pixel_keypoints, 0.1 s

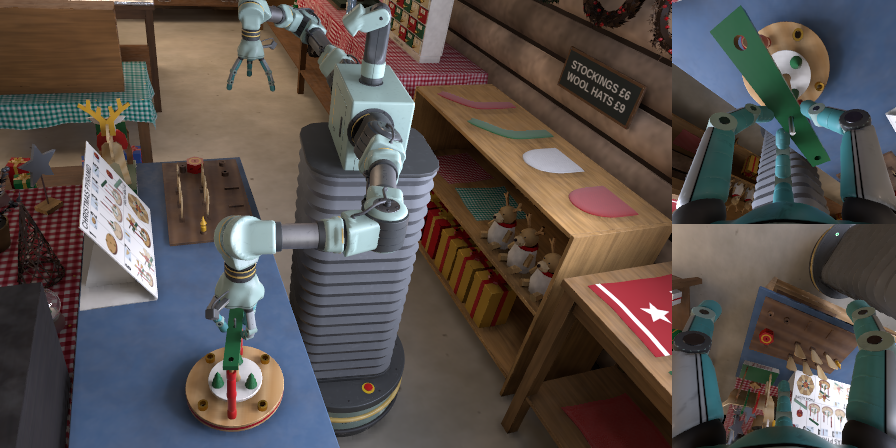R -291 -483 1843, -10 80 59, 17 60 -78, 142, tips 0 -82 147, 71 41 147, -71 41 147. L -201 213 1123, -12 80 59, -99 -6 -12, 32, tips 0 29 147, 16 -12 145, -19 -12 145. Base. Camera 1066, 10 -80 -59

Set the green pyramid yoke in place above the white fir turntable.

R415235500i500500500m500500500 L404593503394655504411656502t500492498i497505498m503504499 B500500500
